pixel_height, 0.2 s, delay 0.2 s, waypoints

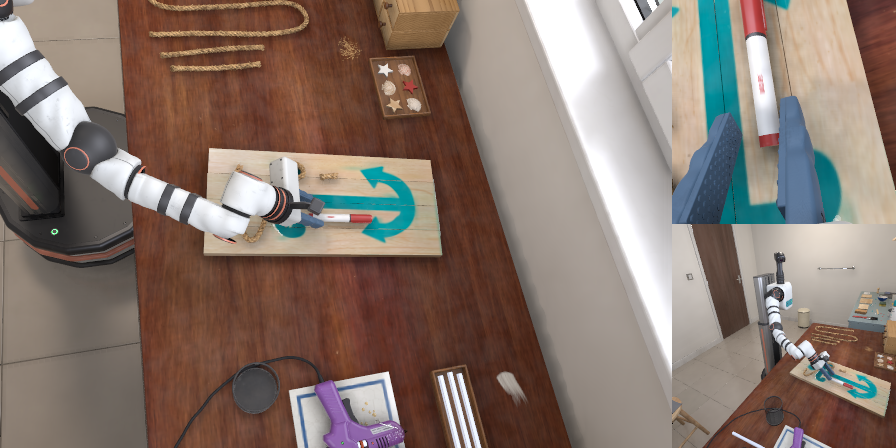R 123 1015 408, 70 71 6, 9 0 -100, 35. Camera 1065, 15 92 37, 99 -16 0

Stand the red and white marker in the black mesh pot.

R317221040500501500500
